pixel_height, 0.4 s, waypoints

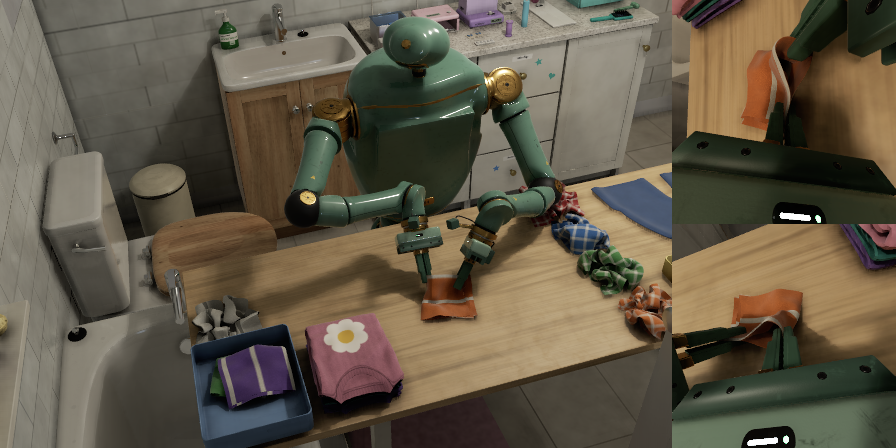R 143 1194 1286, 15 67 -72, -98 1 -18, 2. L 221 1211 1276, -47 75 -46, 0 52 85, 4. Base. Camera 1243, -4 62 79, 100 7 0

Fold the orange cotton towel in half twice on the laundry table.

R425276043497500500502 L456282026500500500501 B500500500
